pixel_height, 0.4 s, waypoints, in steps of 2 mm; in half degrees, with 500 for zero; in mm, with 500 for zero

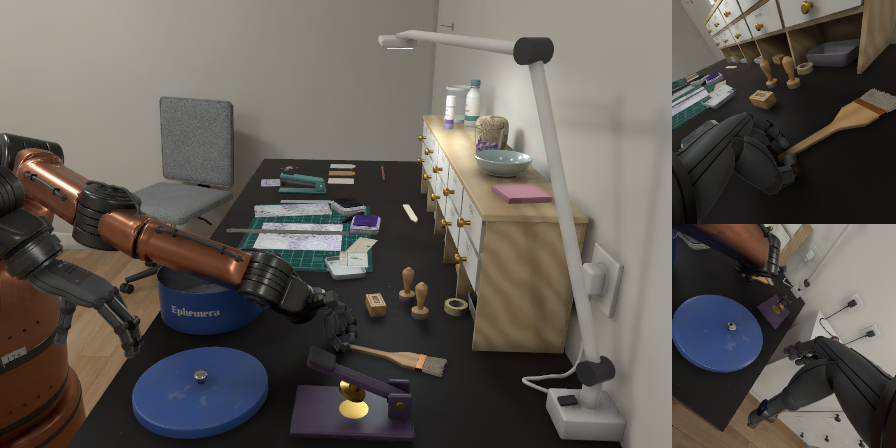R -297 386 599, 0 100 0, 100 0 -8, 81, tips 13 -10 103, 18 89 104, 3 90 105, -11 90 102. L 30 539 818, 45 87 -18, -37 0 -93, 4, tips 15 -26 90, 16 -48 92, 5 -37 54, -9 -35 49. Camera 1291, 0 35 93, 100 -1 0

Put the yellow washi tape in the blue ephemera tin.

R097339452 L350340382500500500496t500495498i500504498m500500500r500501501
